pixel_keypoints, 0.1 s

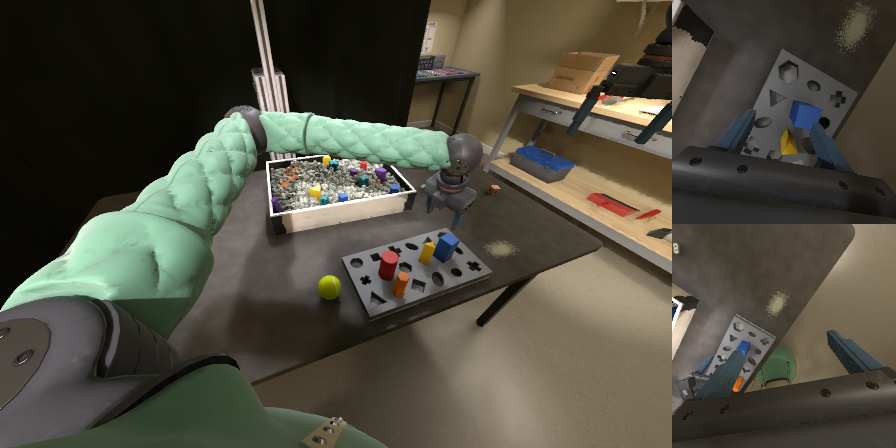R 592 -199 490, 1 74 68, 91 27 -31, 110. L 304 -20 640, 20 60 77, 57 57 -59, 73. Base. Head 24 42. Camera 589, -1 -74 -68

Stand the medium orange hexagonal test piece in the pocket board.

R819264503730357503806370503 L594425559602488544574461549 B500500500
